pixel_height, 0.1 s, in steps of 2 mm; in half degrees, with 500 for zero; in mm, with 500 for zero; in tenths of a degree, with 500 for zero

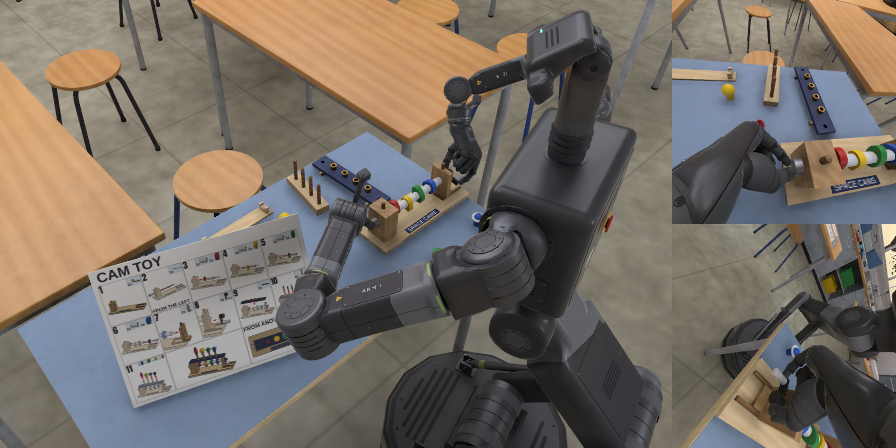R 313 1062 1224, -38 91 -15, 67 16 -73, 26, tips 15 20 124, 15 77 125, 7 45 63, -10 43 56, -22 42 51. L 75 1064 1034, 63 71 32, 70 -35 -62, 0, tips 14 -39 125, 16 -55 126, 6 -43 74, -10 -40 66, -21 -39 59. Base. Camera 1878, 0 72 70, 100 0 0

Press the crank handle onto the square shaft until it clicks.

R453173408500500500485t501516497i502483497m500499501r500500500l500500500 L368224407500500500500t504501501i501500500m500500500r500501499l500500500 B500500500
